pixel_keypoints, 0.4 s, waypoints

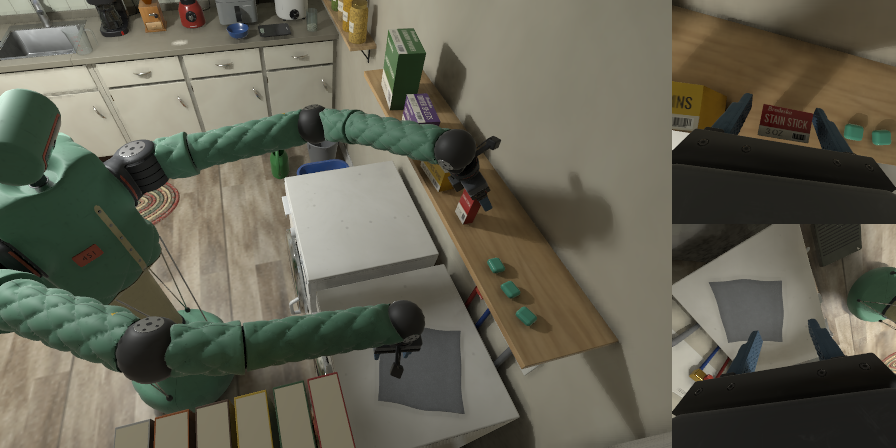R 143 338 973, -2 62 79, -100 4 -6, 65. L 373 -80 978, 53 40 74, 24 77 -59, 84. Camera 1330, 2 -61 -79

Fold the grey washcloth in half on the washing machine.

R561666500 L617405461640465464622421466
